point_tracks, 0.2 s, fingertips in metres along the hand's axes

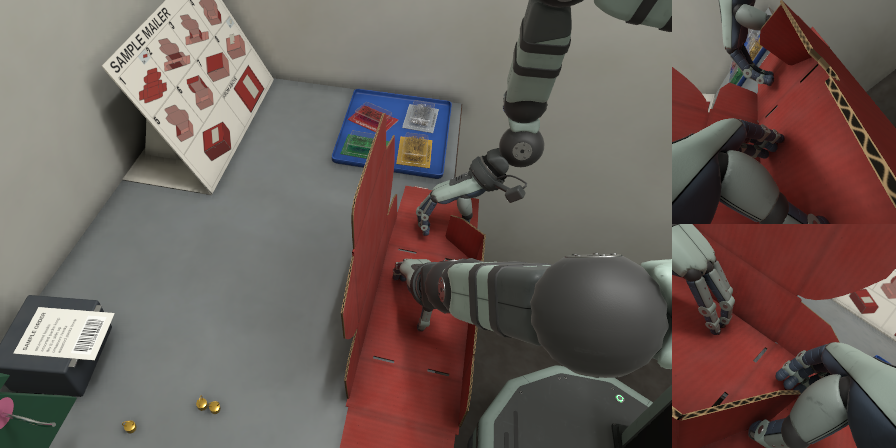R 192 14 971, -10 88 46, -97 -19 15, 46, tips 12 9 104, 17 67 106, 3 68 105, -10 68 102. L 130 127 883, -12 67 73, 10 74 -66, 81, tips 13 7 102, 18 -89 104, 3 -90 105, -10 -90 102. Base. Camera 1504, 2 -68 -73
0: (454.5, 168.9, 0.916)
1: (459.6, 234.1, 0.966)
2: (423.1, 227.2, 0.976)
3 thumb: (0.012, 0.009, 0.104)
4 index: (0.017, 0.067, 0.106)
5 middle: (0.003, 0.068, 0.105)
6 ring: (-0.010, 0.068, 0.102)
10: (432.8, 254.0, 0.796)
11: (420.5, 326.6, 0.850)
12: (408.1, 275.4, 0.917)
13 thumb: (0.013, 0.007, 0.102)
14 index: (0.018, -0.089, 0.104)
15 middle: (0.003, -0.090, 0.105)
16 ring: (-0.010, -0.090, 0.102)
base: (0.000, 0.000, 0.000)

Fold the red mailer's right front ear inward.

0: (447.5, 173.4, 0.908)
1: (452.2, 238.7, 0.959)
2: (417.1, 231.9, 0.968)
3 thumb: (0.013, 0.013, 0.104)
4 index: (0.017, 0.068, 0.106)
5 middle: (0.003, 0.067, 0.105)
10: (432.6, 257.6, 0.800)
11: (421.0, 330.3, 0.853)
12: (408.7, 279.5, 0.921)
15 middle: (0.004, -0.089, 0.105)
